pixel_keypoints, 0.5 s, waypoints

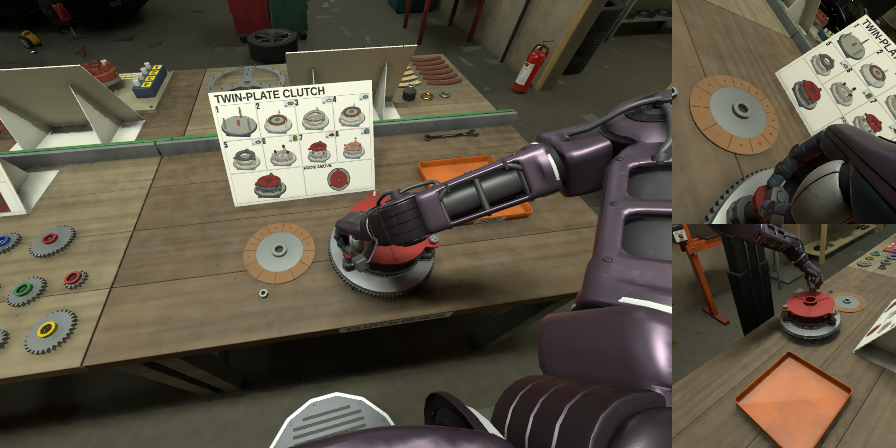R 28 52 562, 1 62 78, -64 -60 48, 10, tips 15 28 104, 20 49 105, 5 51 105, -8 34 48, -18 34 43. Base. Head -13 52. Camera 1449, 0 -62 -79

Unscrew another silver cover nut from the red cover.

R515479500517537510508534490t497511496i499496499m500494498r500500500l500500500 B500500500
